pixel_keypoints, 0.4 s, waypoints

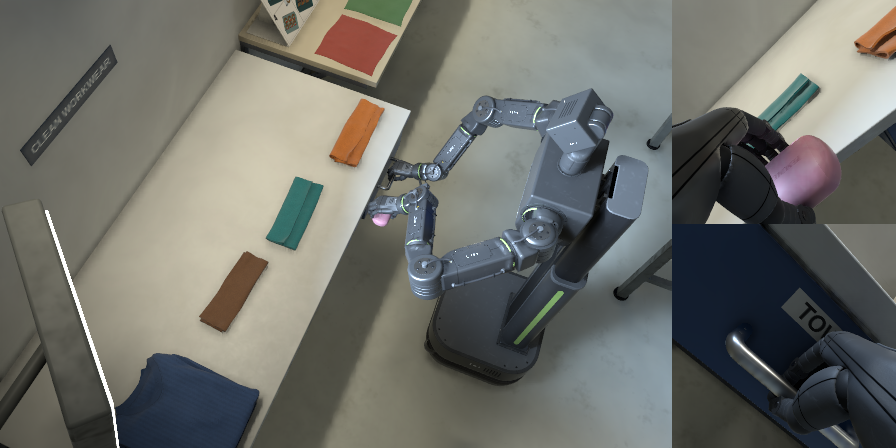R 213 -175 2357, -39 31 87, -84 -51 -19, 0, tips 12 37 102, 17 42 104, 5 39 103, -10 38 101, -24 48 92. L 153 -37 1986, -12 45 88, 92 38 -7, 50, tips 12 -8 104, 18 -70 105, 3 -70 105, -10 -70 102, -23 -66 92. Base. Camera 2641, 3 -49 -87

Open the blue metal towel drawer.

R581419496567439496563435496t505528483i499485492m500495497r501496498l501497499 L554454499554486500539476499t500481498i499510499m500505499r500503500l500500500 B500500500
